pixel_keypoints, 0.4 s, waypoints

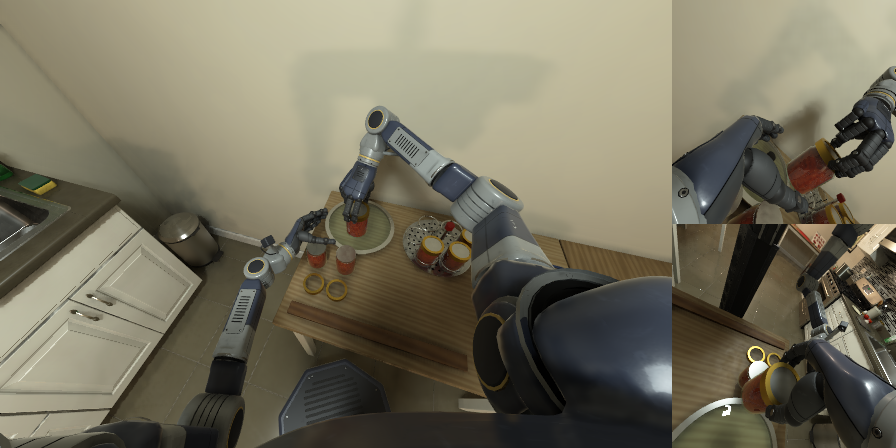R 66 -40 655, 0 62 79, -55 66 -52, 63, tips 15 7 125, 24 84 125, 6 86 125, -10 43 56, -22 42 51. L -25 6 688, 97 -14 19, 23 77 -59, 96, tips 15 12 123, 21 -106 124, 4 -106 126, -12 -107 122, -27 -103 103. Base. Camera 742, 0 -61 -79

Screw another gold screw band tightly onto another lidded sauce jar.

R524429504525465500515488510t502537493i498483498m500482497r500500500l501499501 L478504529520517530510475527t501501500i500501501m500500500r500500500l499499500 B500500500
